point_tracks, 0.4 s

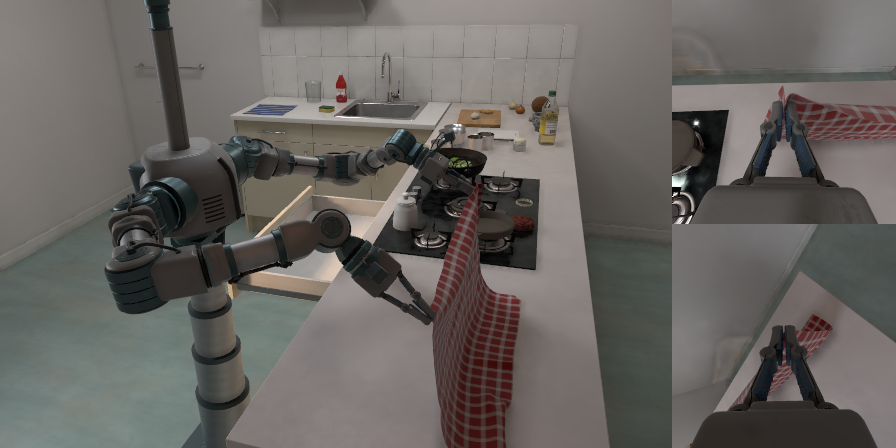R 153 154 951, 76 65 1, -65 76 -5, 2. L 354 -93 1465, 82 55 -14, -40 39 -83, 3. Base. Camera 1792, -4 -91 -42
0: (371.0, 267.5, 0.950)
1: (428.3, 308.2, 0.951)
2: (420.0, 318.0, 0.950)
10: (430.6, 163.5, 1.481)
11: (468.3, 189.3, 1.455)
12: (470.1, 186.4, 1.474)
base: (0.000, 0.000, 0.000)

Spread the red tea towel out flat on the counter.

0: (337.1, 290.1, 0.994)
1: (388.4, 332.3, 1.002)
2: (378.5, 342.2, 1.001)
10: (406.2, 182.5, 1.534)
11: (440.2, 210.1, 1.505)
12: (443.0, 206.8, 1.525)
